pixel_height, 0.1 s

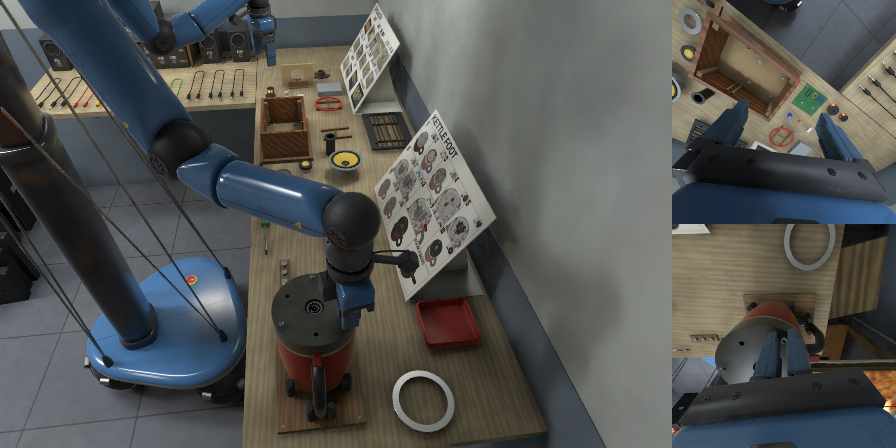R 20 607 392, 0 100 0, 28 0 -96, 13. L -230 570 1340, 0 100 0, -52 0 85, 94. Base. Camera 841, 0 70 71, 100 0 0

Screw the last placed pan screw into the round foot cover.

R347315235500442500500 L264055270 B500500500
